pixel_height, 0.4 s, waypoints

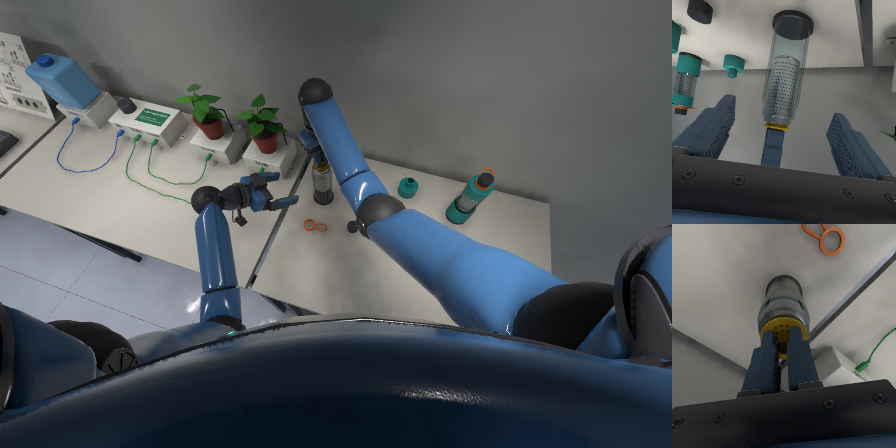R -46 644 535, 0 100 0, -85 0 -52, 14. L -153 674 455, 70 50 51, -59 0 81, 94. Base. Camera 850, 0 90 45, 100 0 0

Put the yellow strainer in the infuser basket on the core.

R320161198500500500486 L284187176 B500500500
